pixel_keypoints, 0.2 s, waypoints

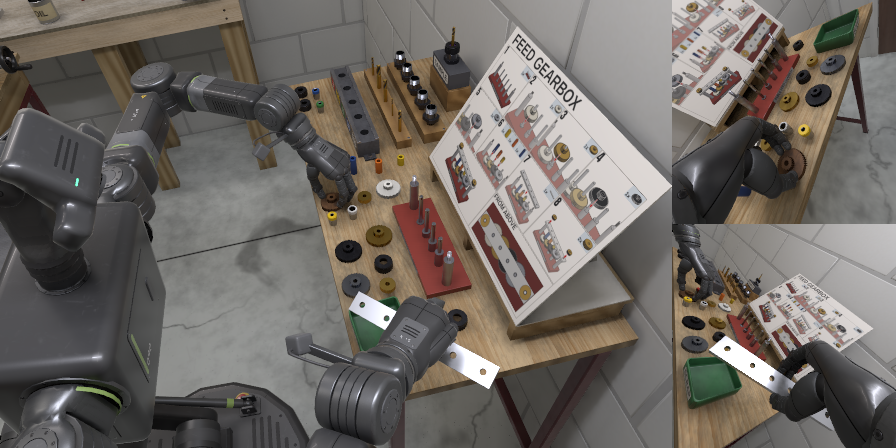R 119 158 709, 30 37 88, 47 -86 20, 26, tips 17 25 124, 23 67 126, 6 66 124, -10 43 56, -22 42 51. L -9 -58 1072, 10 66 74, -89 -28 36, 31, tips 15 -23 124, 24 -70 125, 7 -70 126, -10 -40 62, -21 -39 57. Base. Camera 782, -10 -66 -74

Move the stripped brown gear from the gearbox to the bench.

R567640499577680502587650497t501525492i499488496m500490497r500500500l500500500 L489393498485454498505462500t500500500i500500500m500500500r500500502l500500502 B500500500
